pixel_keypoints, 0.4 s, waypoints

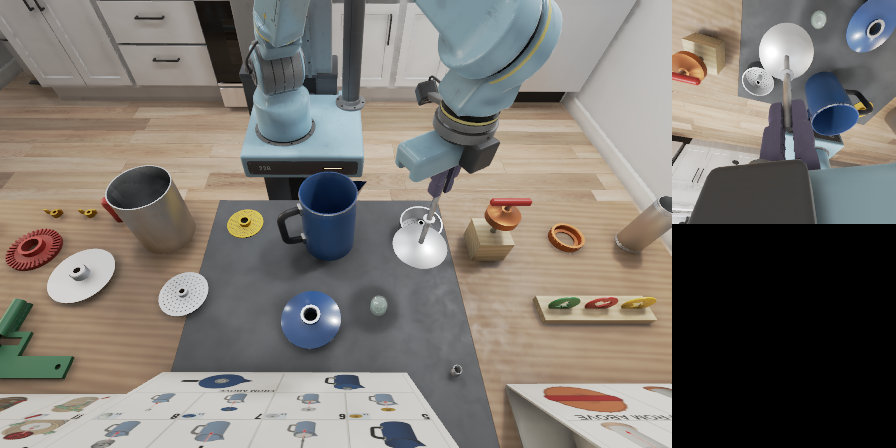R 146 -55 454, 0 62 79, -87 38 -30, 7. Camera 615, 1 -61 -79

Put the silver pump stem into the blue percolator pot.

R526211543526343532514349537
